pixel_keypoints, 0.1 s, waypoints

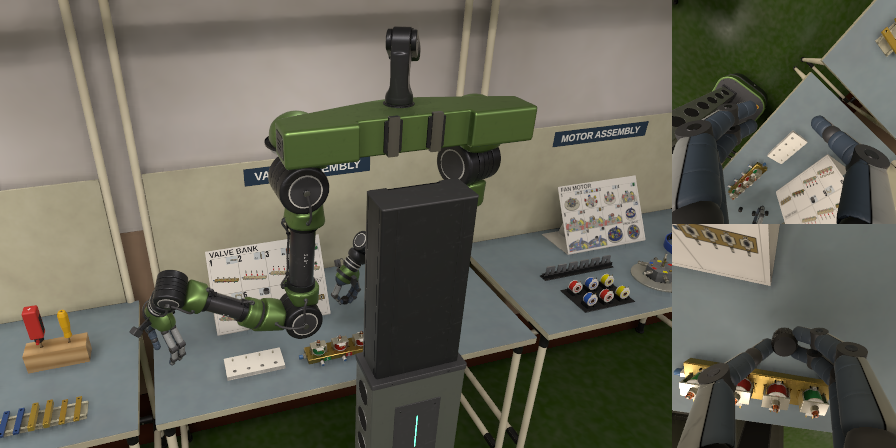R 33 269 1978, -6 82 58, 83 -28 48, 17, tips 0 -19 144, 12 18 147, -12 14 146. L -441 330 1432, 0 88 47, -79 -29 54, 60, tips 0 39 145, 12 -38 146, -12 -38 147. Base. Camera 2111, 0 -88 -48

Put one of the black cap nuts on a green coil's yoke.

R509580486503621486507617485t500519492i500481493m500486494 L323633500322679499339696501i500501500m500500500 B500500500
